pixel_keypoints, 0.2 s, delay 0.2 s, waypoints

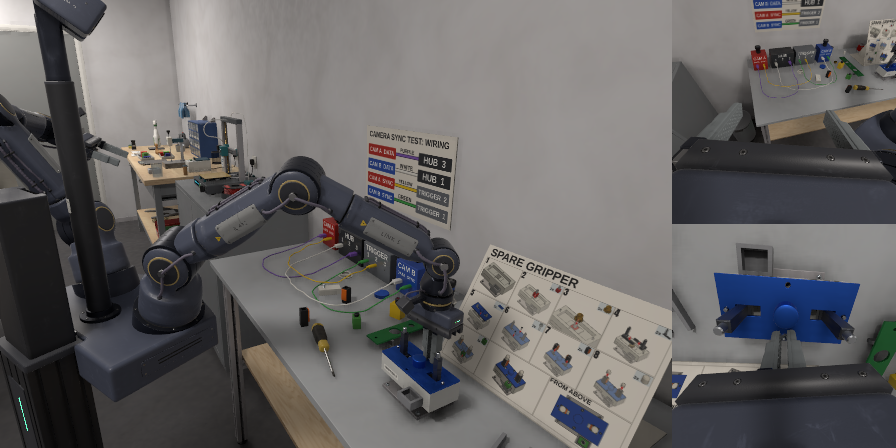R 204 281 929, -1 95 30, -62 -24 75, 8. L -677 -207 1357, 87 35 34, 22 35 -91, 110. Base. Camera 1497, 0 -95 -30

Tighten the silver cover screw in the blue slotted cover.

R598619500598697503591690498 L244376500279407500289394500 B500500500
